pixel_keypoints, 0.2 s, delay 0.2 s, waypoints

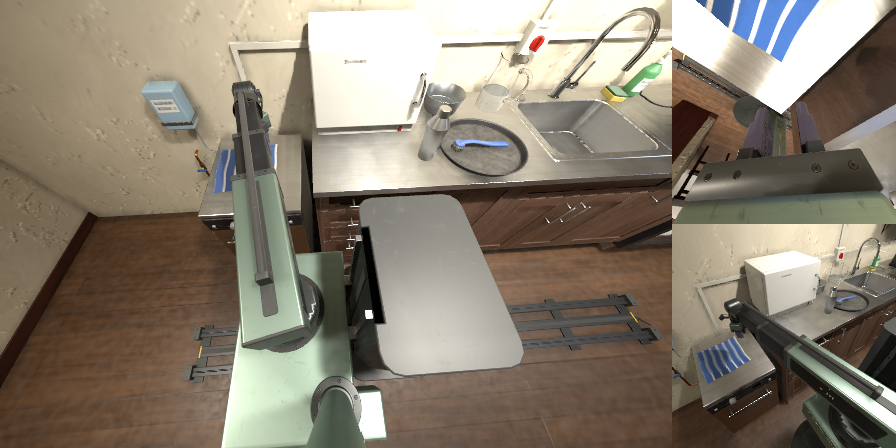R -291 -323 876, 0 52 85, 59 -69 42, 30. Base. Camera 1550, 0 -52 -85

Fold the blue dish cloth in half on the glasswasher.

R418343531 B499500500
